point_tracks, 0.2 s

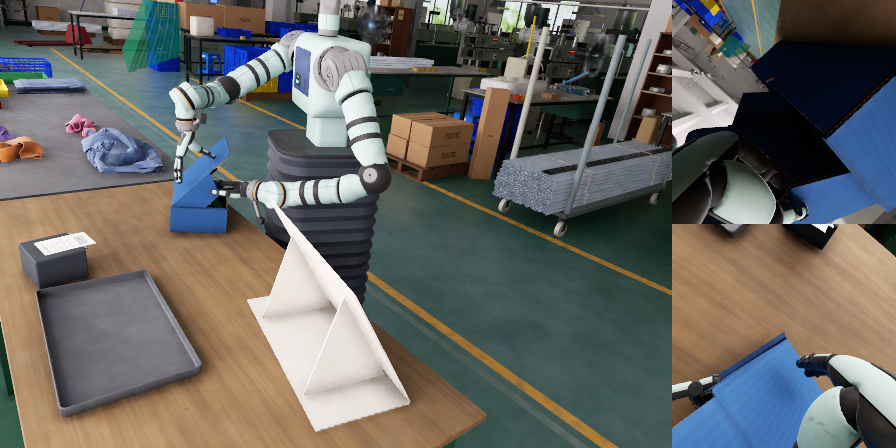R -399 -168 1451, 51 66 55, -76 65 -8, 81, tips 4 -8 102, 21 112 91, 3 117 95. L -360 -99 1441, -96 7 -26, 26 41 -87, 0, tips 13 -29 104, 17 -38 104, 3 -39 103. Base. Camera 1462, 10 -91 -40
0: (172.1, 135.7, 1.385)
1: (213.4, 155.6, 1.455)
2: (186.9, 177.3, 1.447)
3: (0.004, -0.008, 0.102)
4: (0.021, 0.112, 0.091)
5: (0.003, 0.117, 0.095)
10: (253.6, 187.4, 1.472)
11: (212.7, 190.6, 1.432)
12: (212.4, 188.2, 1.450)
13: (0.013, -0.029, 0.104)
14: (0.017, -0.038, 0.104)
15: (0.003, -0.039, 0.103)
base: (0.000, 0.000, 0.000)

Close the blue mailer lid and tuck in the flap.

0: (170.5, 137.4, 1.376)
1: (212.9, 156.8, 1.442)
2: (186.6, 178.9, 1.439)
3: (0.003, -0.009, 0.102)
10: (253.7, 187.6, 1.472)
11: (212.8, 190.8, 1.432)
12: (212.5, 188.4, 1.450)
13: (0.018, -0.064, 0.085)
14: (0.015, -0.014, 0.088)
15: (0.005, -0.031, 0.097)
